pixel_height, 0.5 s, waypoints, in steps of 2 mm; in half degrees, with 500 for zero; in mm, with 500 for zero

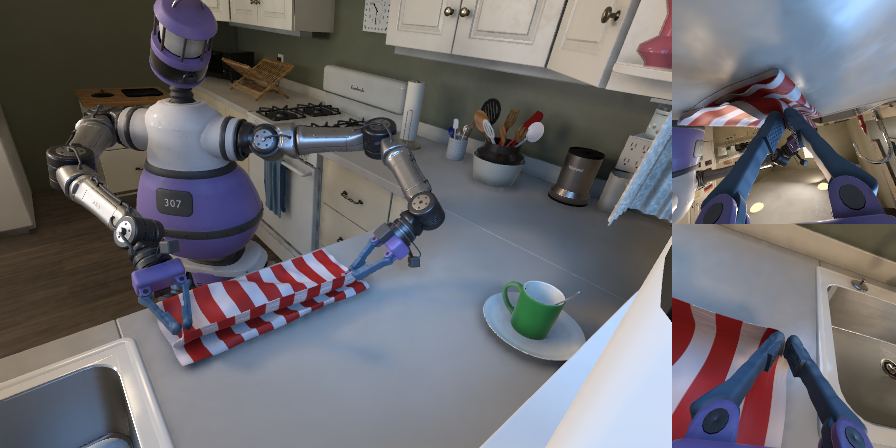R -242 498 489, 57 44 -69, -77 0 -64, 1. L 83 507 689, -71 64 -29, 37 0 -93, 2. Camera 1471, 3 49 87, 100 -7 0

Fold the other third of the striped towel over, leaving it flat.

R179324486500501500499 L353273481500500500498
